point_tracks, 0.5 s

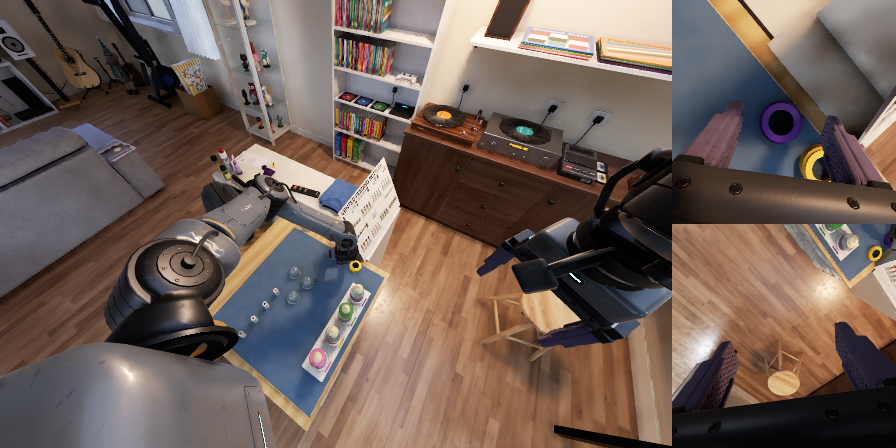R 253 104 310, 0 58 81, -42 -74 53, 94. L 21 127 997, -6 13 99, 99 -11 8, 76. Base. Camera 1737, 0 -58 -81
0: (600.7, 259.0, 0.213)
1: (556.3, 340.0, 0.280)
2: (485.5, 264.1, 0.341)
10: (342.2, 251.3, 0.878)
11: (350.3, 250.2, 1.000)
12: (329.0, 252.7, 0.993)
base: (0.000, 0.000, 0.000)

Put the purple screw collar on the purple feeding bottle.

0: (600.7, 259.0, 0.213)
1: (556.2, 339.9, 0.280)
2: (485.4, 264.0, 0.341)
10: (342.2, 252.4, 0.889)
11: (350.1, 250.9, 1.011)
12: (329.1, 253.6, 1.004)
